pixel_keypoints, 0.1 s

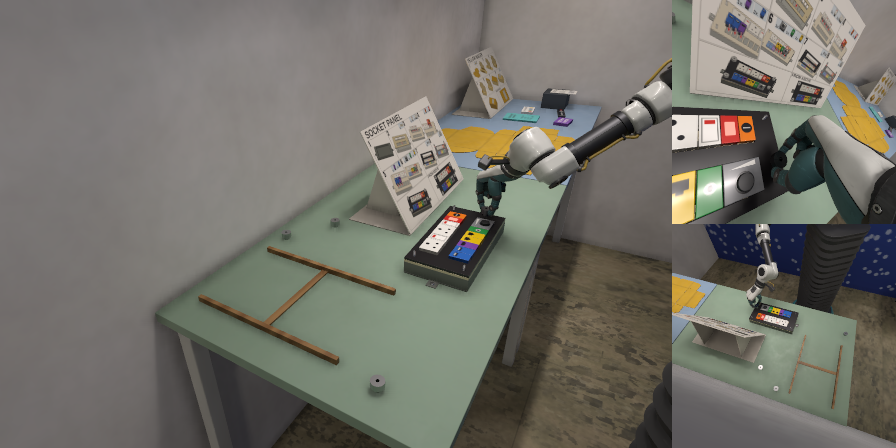R 392 -43 1137, 4 87 48, -29 -45 84, 12, tips 15 27 124, 15 64 126, 7 45 70, -10 41 63, -21 40 57. Base. Camera 599, -4 -87 -48

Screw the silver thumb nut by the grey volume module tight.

R654410500653479497644469503t500497500i501504500m500500499r500500500l500500500 B500500500
